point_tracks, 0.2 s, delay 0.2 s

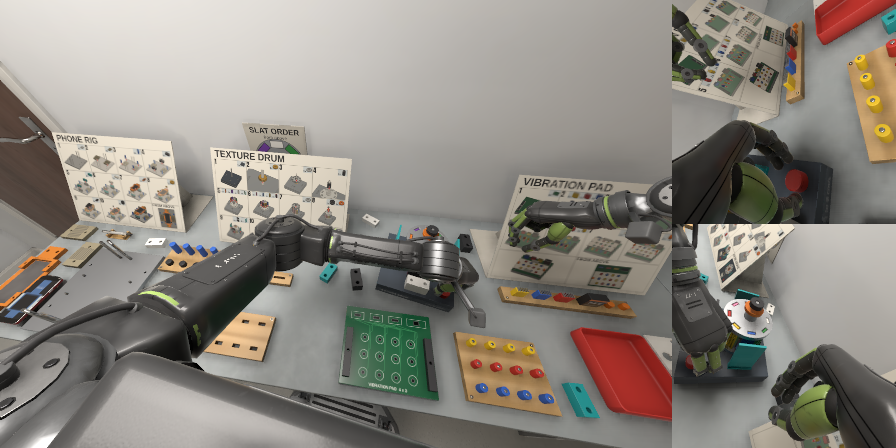R 427 45 514, -7 70 71, -62 -59 52, 9, tips 16 35 125, 23 59 126, 6 58 125, -10 40 66, -21 39 60. L 283 166 570, -1 59 81, -94 26 -20, 35, tips 15 -22 124, 24 -72 126, 7 -72 126, -10 -41 66, -22 -39 59. Base. Camera 610, 0 -66 -75
0: (562.4, 202.7, 0.429)
1: (527.6, 246.6, 0.507)
2: (514.5, 238.7, 0.522)
3: (0.016, 0.035, 0.125)
4: (0.023, 0.059, 0.126)
5: (0.006, 0.058, 0.125)
6: (-0.010, 0.040, 0.066)
7: (-0.021, 0.039, 0.060)
10: (469.8, 268.1, 0.473)
11: (437.0, 291.6, 0.565)
12: (455.2, 284.8, 0.576)
13: (0.015, -0.022, 0.124)
14: (0.024, -0.072, 0.126)
15: (0.007, -0.072, 0.126)
16: (-0.010, -0.041, 0.066)
17: (-0.022, -0.039, 0.059)
base: (0.000, 0.000, 0.000)

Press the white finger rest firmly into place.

0: (562.2, 202.6, 0.429)
1: (527.5, 246.6, 0.507)
2: (514.5, 238.7, 0.522)
3: (0.015, 0.035, 0.125)
4: (0.023, 0.058, 0.126)
10: (473.3, 270.6, 0.456)
11: (436.6, 290.3, 0.553)
12: (455.9, 284.6, 0.562)
14: (0.023, -0.073, 0.126)
15: (0.007, -0.072, 0.125)
16: (-0.010, -0.041, 0.067)
17: (-0.021, -0.039, 0.059)
